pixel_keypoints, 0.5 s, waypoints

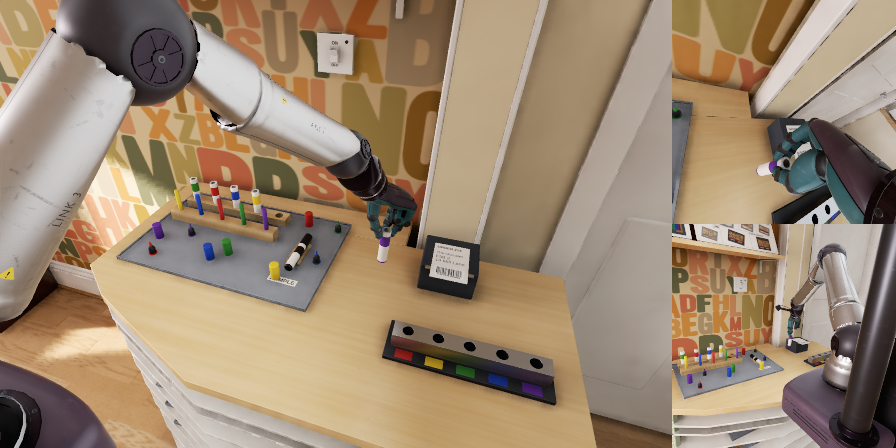R 100 13 798, -1 81 59, 83 -32 45, 9, tips 16 32 124, 24 53 124, 7 60 126, -10 43 56, -22 42 51. Base. Camera 643, 0 -80 -59

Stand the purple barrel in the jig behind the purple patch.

R662494324639580345649576336t500517494i499495498m498488494r500499500l501499501 B500500500
